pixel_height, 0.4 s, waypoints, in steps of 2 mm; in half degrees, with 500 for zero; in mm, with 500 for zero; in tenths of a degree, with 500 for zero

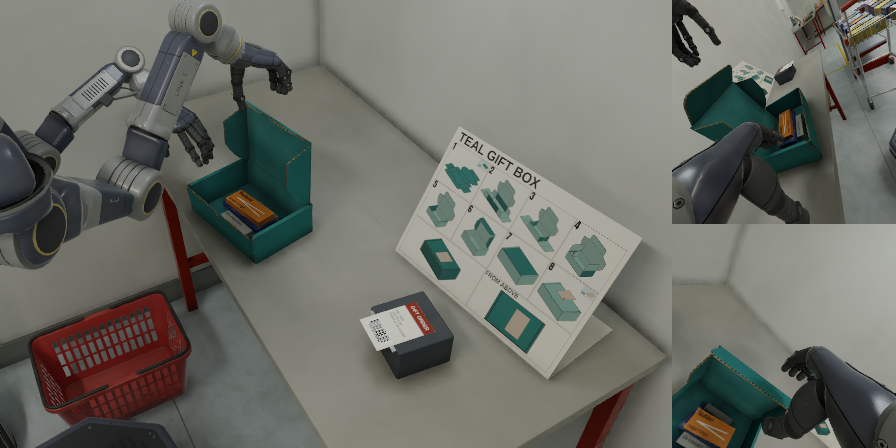R -154 648 1132, 6 100 5, 70 -8 71, 70, tips 15 4 124, 21 89 125, 4 90 125, -12 90 122, -28 90 109. L -356 864 1225, 14 98 -13, -82 19 54, 96, tips 15 12 123, 21 -104 125, 4 -106 125, -13 -107 122, -28 -103 103. Base. Camera 1774, 0 66 75, 100 0 0

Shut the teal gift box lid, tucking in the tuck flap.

R264084557500504501500t500499500i500500501m500500500r500500500l500501500 L188156449497525497500t500500500i500499500m500500500r500500500l500499500 B500500500
